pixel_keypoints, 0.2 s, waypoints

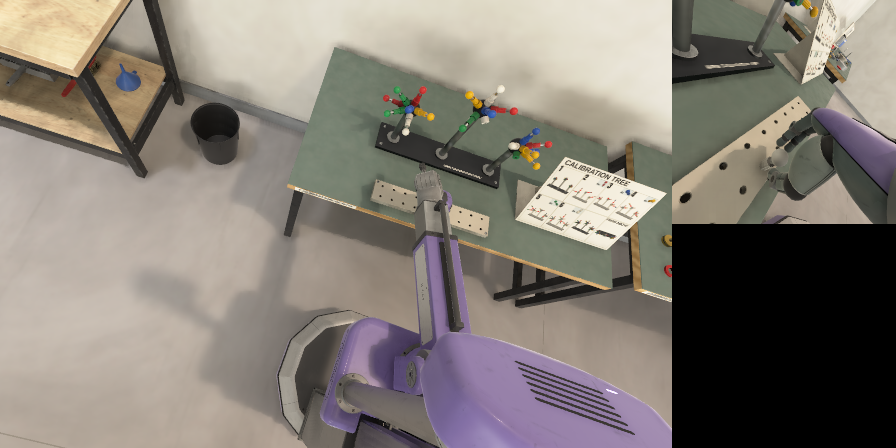R 353 -67 1364, -20 34 92, 98 6 19, 33, tips 15 24 122, 23 72 123, 7 71 123, -8 31 78, -18 32 70. Base. Camera 1960, 20 -33 -92

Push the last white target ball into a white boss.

R610450500590470500600471499t500504500i500496500m500496500r500500499l500500501 B500500500
